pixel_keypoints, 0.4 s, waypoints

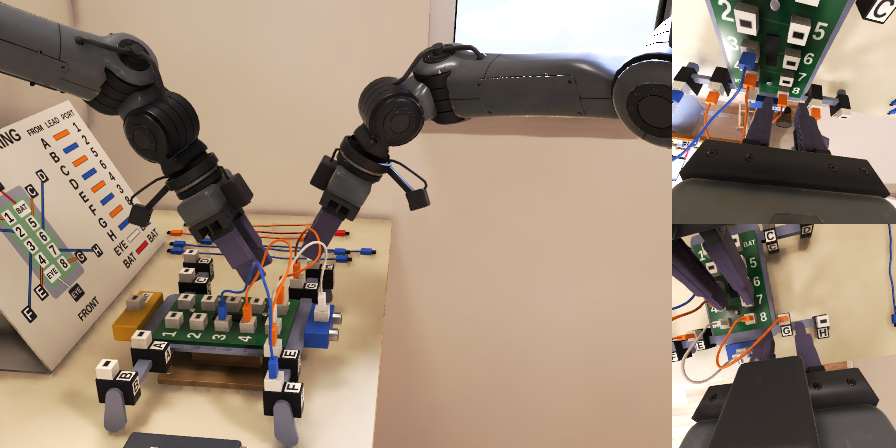R -29 27 886, -47 80 39, 12 -38 92, 30. L -104 54 842, 50 82 28, 11 -39 92, 30. Base. Camera 504, 0 -92 -38

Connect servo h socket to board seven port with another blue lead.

R601378494551497497552479492 L318381526375487521365507528 B500500500
